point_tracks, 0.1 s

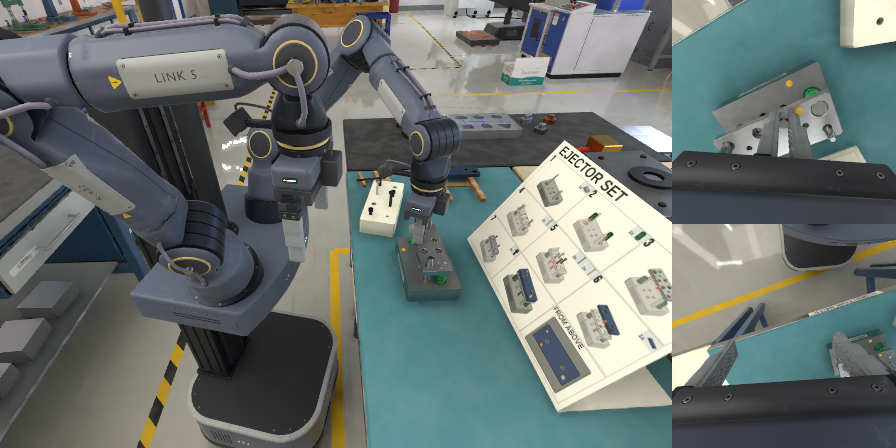R -37 1 500, 2 79 62, 22 -61 76, 110. L 182 25 763, 2 79 61, 49 -55 68, 10. Base. Camera 589, -2 -79 -62
0: (302.8, 146.3, 0.426)
1: (295.3, 254.5, 0.451)
2: (321.0, 198.5, 0.550)
10: (425.9, 187.8, 0.689)
11: (420.6, 230.8, 0.773)
12: (416.1, 238.6, 0.753)
base: (0.000, 0.000, 0.000)

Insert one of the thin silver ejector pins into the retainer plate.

0: (302.8, 146.1, 0.426)
1: (295.3, 254.3, 0.451)
2: (321.0, 198.5, 0.550)
10: (425.5, 187.8, 0.691)
11: (421.0, 229.4, 0.778)
12: (414.9, 240.1, 0.750)
